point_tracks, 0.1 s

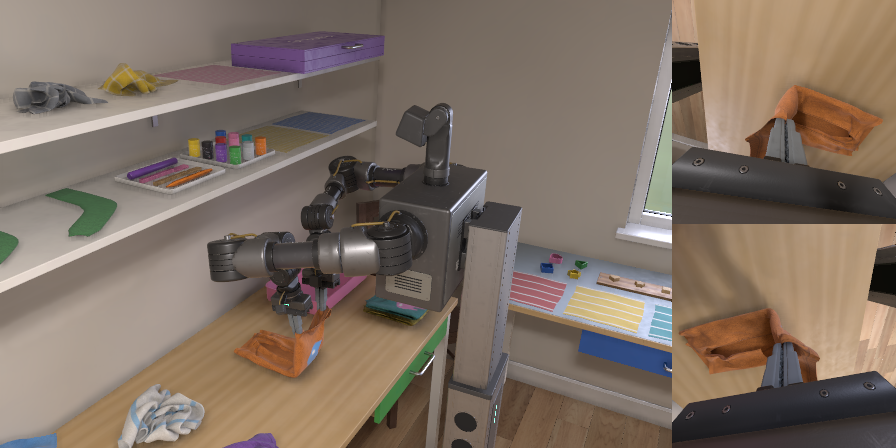R -46 259 1921, 1 97 22, 89 9 -45, 2. L -114 311 1798, 14 88 45, -89 -9 45, 2. Base. Camera 1152, 2 -92 -38
0: (319.8, 268.8, 1.894)
1: (317.3, 304.9, 1.926)
2: (323.5, 306.0, 1.916)
10: (289.3, 295.0, 1.744)
11: (293.0, 328.2, 1.803)
12: (299.5, 329.5, 1.793)
base: (0.000, 0.000, 0.000)

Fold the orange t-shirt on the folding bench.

0: (320.0, 268.9, 1.894)
1: (317.6, 305.1, 1.925)
2: (323.6, 306.1, 1.916)
10: (289.2, 294.9, 1.744)
11: (293.1, 328.2, 1.803)
12: (299.4, 329.4, 1.793)
